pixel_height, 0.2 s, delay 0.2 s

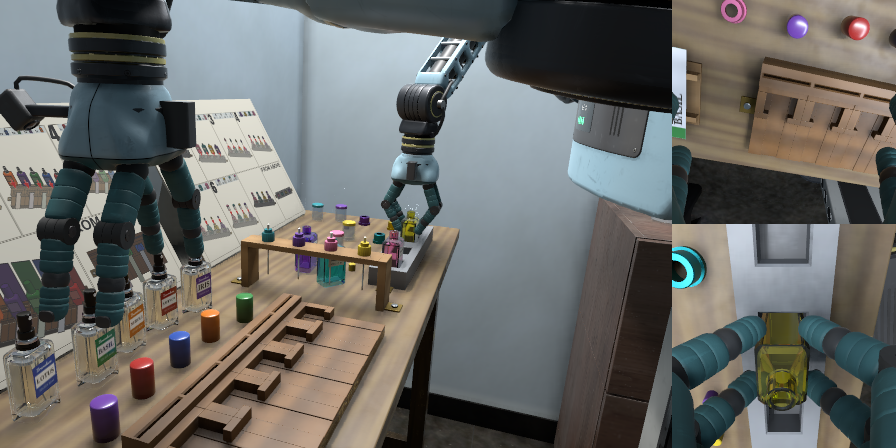R 150 243 897, -1 100 -1, 95 1 -32, 17, tips 19 -17 130, 19 16 130, -19 18 131, -19 -20 130. L -145 136 350, 0 100 0, 13 0 99, 112, tips 19 66 131, 19 -66 131, -19 -66 131, -19 66 131. Base. Camera 301, 1 27 96, 100 -4 0

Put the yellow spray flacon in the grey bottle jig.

R410223058500500500499t500498500i500501500m500501500r500499500 L134266165 B500500500
